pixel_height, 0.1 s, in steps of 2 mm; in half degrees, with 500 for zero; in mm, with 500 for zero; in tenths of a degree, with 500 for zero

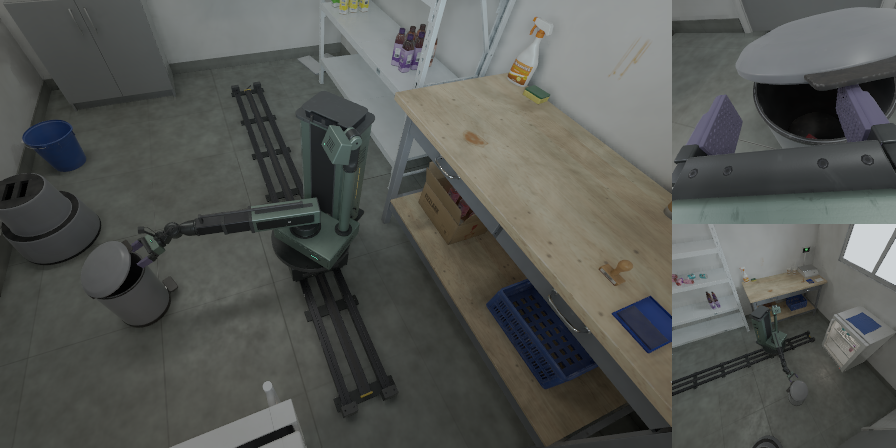R -814 1260 763, -74 22 -63, -65 0 76, 94. Base. Camera 1697, 4 79 61, 100 -5 0

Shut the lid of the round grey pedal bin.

R141257205511498487501 B500500500
